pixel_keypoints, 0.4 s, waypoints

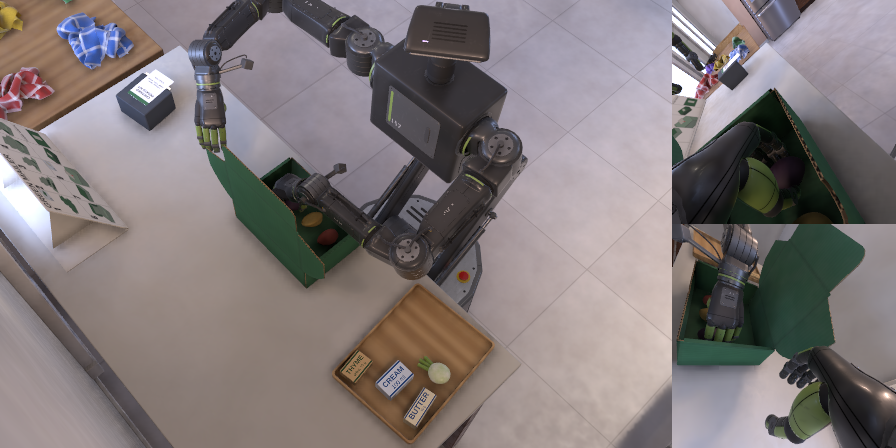R -298 -225 1921, -1 57 82, 10 82 -57, 51, tips 15 14 124, 21 80 125, 4 80 125, -13 81 122, -28 82 110. L -112 -61 2000, -1 50 86, 67 65 -36, 35, tips 15 -20 124, 21 -70 125, 4 -71 126, -13 -65 121, -28 -66 109. Base. Camera 2506, 1 -50 -87

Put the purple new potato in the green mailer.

R379321500385353501385387499t500500500i500500500m500499500r500500500l500500500 L456428500464472501453457499t500485497i500508498m500505499r500502499l500500500 B500500500
